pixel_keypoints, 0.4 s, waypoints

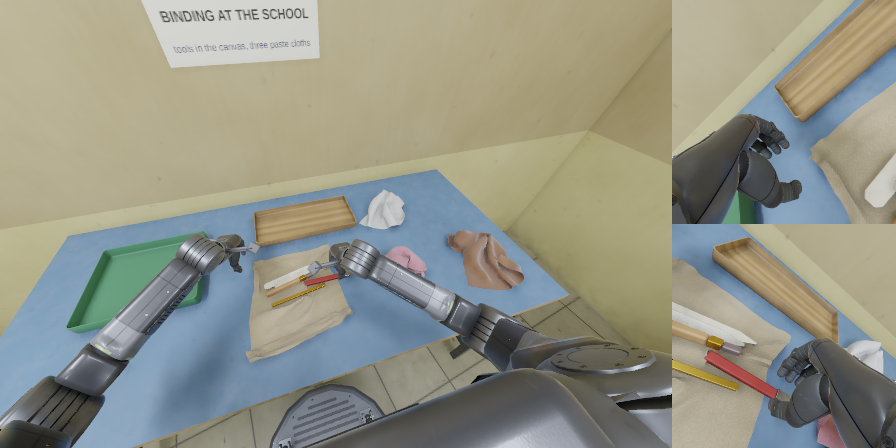R 7 143 719, -3 70 72, -26 -70 67, 30, tips 15 24 125, 21 69 125, 4 69 125, -12 69 122, -28 71 109. L -296 112 708, -2 65 76, 18 75 -64, 46, tips 15 -16 125, 21 -77 125, 4 -77 126, -13 -77 122, -27 -79 109. Base. Camera 663, 0 -69 -73

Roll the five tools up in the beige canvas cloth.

R503541529503583531500567521t500500500m500500500l499499500 L391517500403565505405542496t500500500i500500500l500499500
